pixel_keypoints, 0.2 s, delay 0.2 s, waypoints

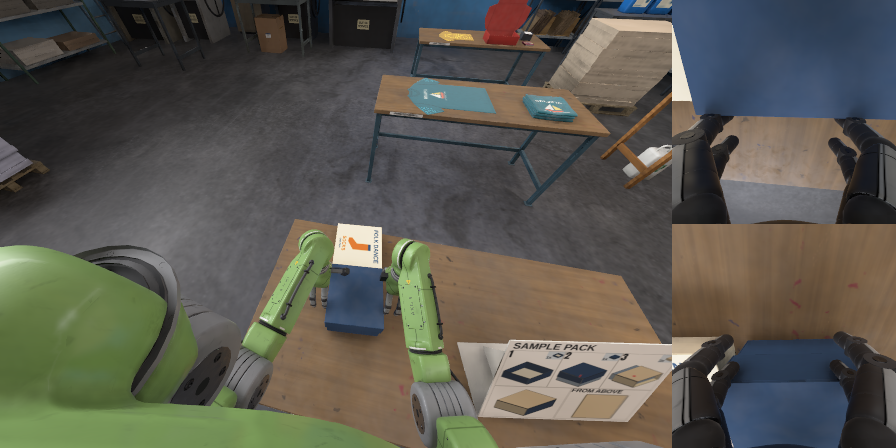R 183 235 761, -2 61 79, -11 79 -61, 112, tips 18 -64 147, 18 64 147, -18 64 146, -18 -64 147. L -47 215 774, 2 62 79, -10 78 -61, 112, tips 18 64 146, 18 -64 147, -18 -63 147, -18 64 147. Base. Camera 852, 0 -61 -79

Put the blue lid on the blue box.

R559580503551577498551629507t500500500i500500500m500500500r500500499 L484569503484623499490564506t502501500i500500499m500500500r500500500 B500500500
